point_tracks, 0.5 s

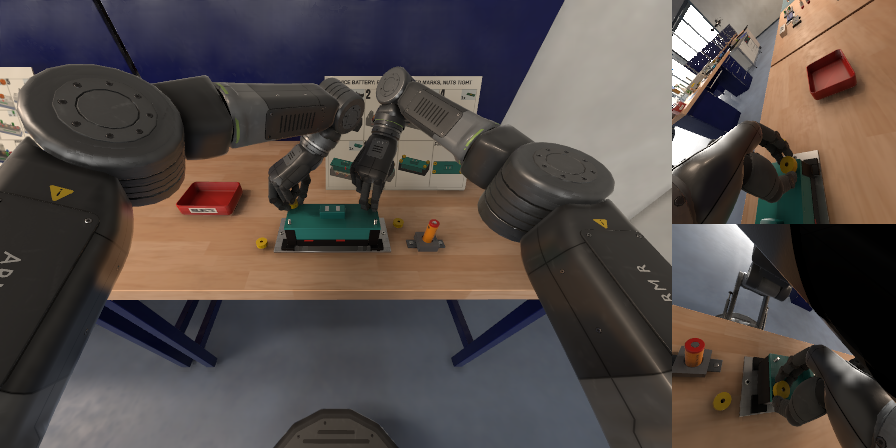R 87 -52 514, 0 70 71, -49 62 -61, 17, tips 14 30 123, 24 62 125, 5 63 125, -10 42 56, -22 42 51. L -99 -50 512, -1 70 71, 92 -27 28, 17, tips 16 -30 123, 24 -63 125, 6 -61 125, -10 -43 56, -22 -42 51. Base. Head 0 36. Camera 413, 0 -70 -71
0: (380.8, 152.1, 0.428)
1: (376.1, 196.1, 0.525)
2: (369.9, 205.1, 0.503)
3: (0.014, 0.030, 0.123)
4: (0.024, 0.062, 0.125)
5: (0.005, 0.063, 0.125)
6: (-0.010, 0.042, 0.056)
7: (-0.022, 0.042, 0.051)
10: (283.3, 152.3, 0.427)
11: (299.3, 199.0, 0.517)
12: (283.6, 202.9, 0.507)
13: (0.016, -0.030, 0.123)
14: (0.024, -0.063, 0.125)
15: (0.006, -0.061, 0.125)
16: (-0.010, -0.043, 0.056)
17: (-0.022, -0.042, 0.051)
base: (0.000, 0.000, 0.000)
head: (0.002, 0.621)

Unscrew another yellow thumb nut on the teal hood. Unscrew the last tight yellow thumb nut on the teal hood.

0: (380.4, 152.4, 0.428)
1: (377.9, 196.4, 0.525)
2: (367.7, 205.3, 0.503)
3: (0.014, 0.027, 0.124)
4: (0.024, 0.064, 0.125)
5: (0.005, 0.066, 0.126)
7: (-0.021, 0.041, 0.051)
10: (283.4, 152.5, 0.427)
11: (300.8, 200.0, 0.515)
12: (282.5, 202.2, 0.509)
13: (0.016, -0.027, 0.124)
14: (0.024, -0.066, 0.125)
15: (0.006, -0.064, 0.126)
16: (-0.010, -0.042, 0.056)
17: (-0.021, -0.042, 0.051)
